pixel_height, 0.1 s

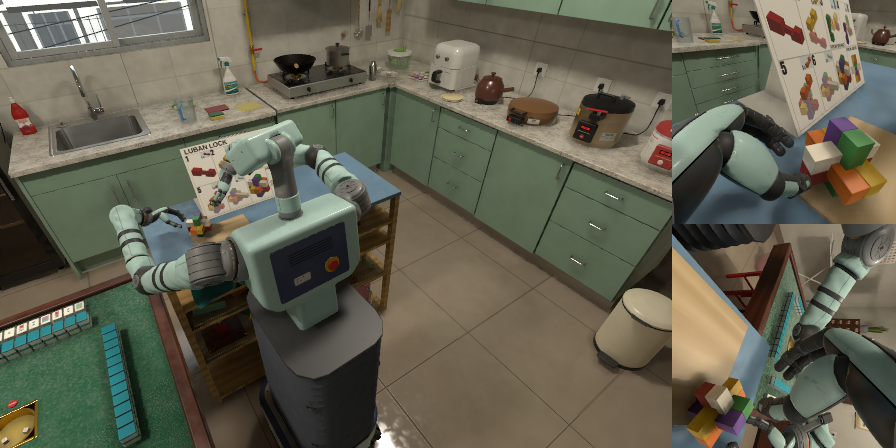R -452 763 1110, -60 80 -4, 6 0 -100, 32, tips 13 17 105, 18 61 105, 3 62 105. L -605 856 1103, 75 65 5, 7 0 -100, 32, tips 13 -17 105, 18 -62 106, 4 -61 105. Base. Camera 927, -1 62 78, 100 1 0

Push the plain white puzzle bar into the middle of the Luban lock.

R215199165500500500500t500500500i500500500m500500500 L171214106500500500501t500500500i500501500m500500500 B500500500
